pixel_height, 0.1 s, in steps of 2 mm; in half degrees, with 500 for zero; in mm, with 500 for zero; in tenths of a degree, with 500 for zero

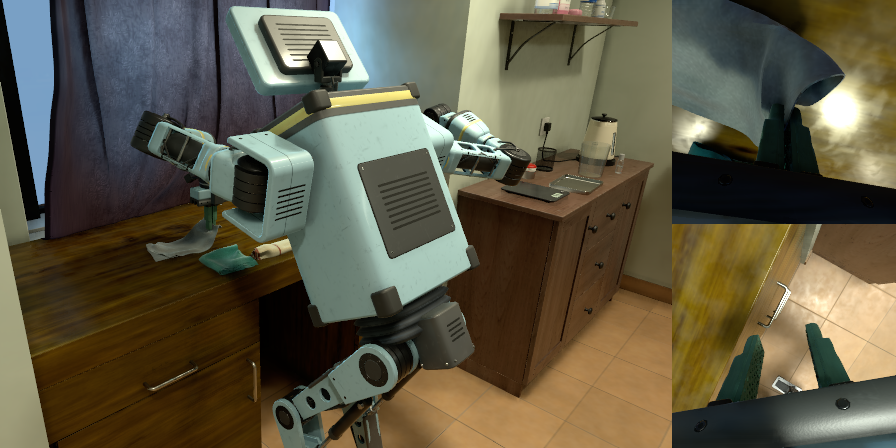R 341 467 1763, 1 97 26, 100 0 -5, 40. L -360 583 1483, -4 100 -4, 69 5 72, 3. Base. Camera 1399, 1 36 93, 100 -4 0

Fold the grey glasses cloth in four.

R428171466 L208223411501500499501
